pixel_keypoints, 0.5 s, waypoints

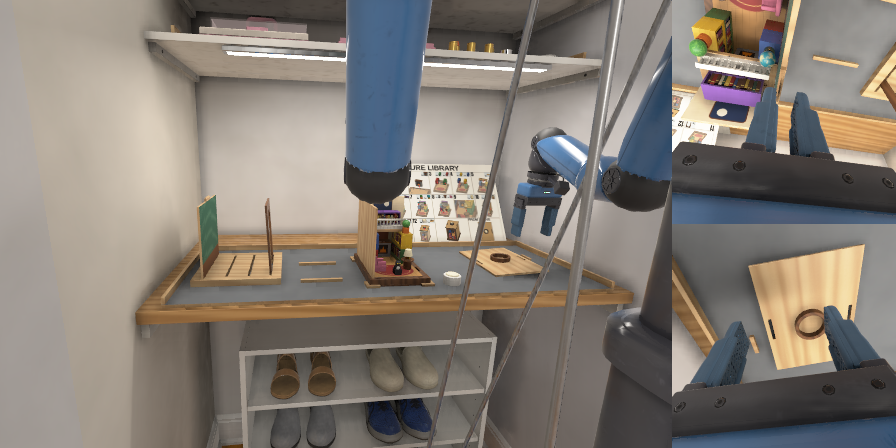R 509 17 922, -4 95 30, -99 1 -15, 76. L 72 -87 868, -5 88 47, -99 1 -13, 17. Base. Camera 328, 2 -98 -22

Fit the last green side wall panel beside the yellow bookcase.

R702441500708508499677509501 L452368539444442519462442520 B500500500
